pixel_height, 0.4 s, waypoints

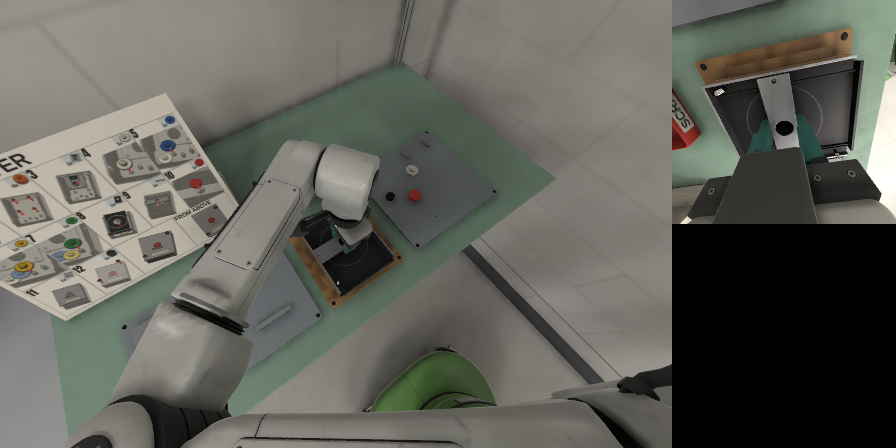R 18 498 203, 0 100 0, 56 0 -83, 35. Base. Head -34 64. Camera 543, 0 90 44, 100 0 0

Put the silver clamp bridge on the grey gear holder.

R343237053500499499493 B500500500
